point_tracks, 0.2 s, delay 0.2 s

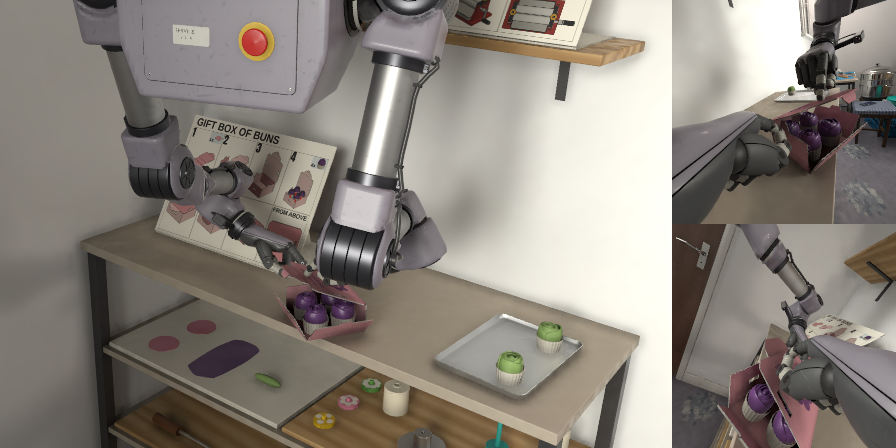R -6 128 1532, -38 79 48, -63 -60 50, 0, tips 32 78 94, 26 110 122, 5 40 64, -11 38 58, -27 36 55. L -109 126 1657, 18 98 -11, -98 18 0, 0, tips 33 -78 95, 26 -110 122, 5 -40 63, -11 -38 58, -27 -36 55. Base. Camera 764, 4 -93 -36
0: (357.6, 241.3, 1.474)
1: (335.4, 295.1, 1.527)
2: (328.7, 288.1, 1.536)
3: (0.032, 0.078, 0.094)
4: (0.026, 0.110, 0.122)
5: (0.005, 0.040, 0.064)
6: (-0.011, 0.038, 0.058)
7: (-0.027, 0.036, 0.055)
10: (270.7, 227.1, 1.670)
11: (275.9, 286.2, 1.657)
12: (285.7, 284.5, 1.657)
13: (0.033, -0.078, 0.095)
14: (0.026, -0.110, 0.122)
15: (0.005, -0.040, 0.063)
16: (-0.011, -0.038, 0.058)
17: (-0.027, -0.036, 0.055)
base: (0.000, 0.000, 0.000)

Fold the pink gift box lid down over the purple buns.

0: (356.4, 244.8, 1.474)
1: (334.4, 297.8, 1.528)
2: (327.8, 290.8, 1.538)
3: (0.032, 0.078, 0.095)
4: (0.026, 0.110, 0.121)
7: (-0.027, 0.037, 0.055)
10: (270.9, 227.1, 1.670)
11: (276.0, 286.3, 1.657)
12: (285.8, 284.5, 1.657)
13: (0.033, -0.078, 0.096)
14: (0.026, -0.109, 0.122)
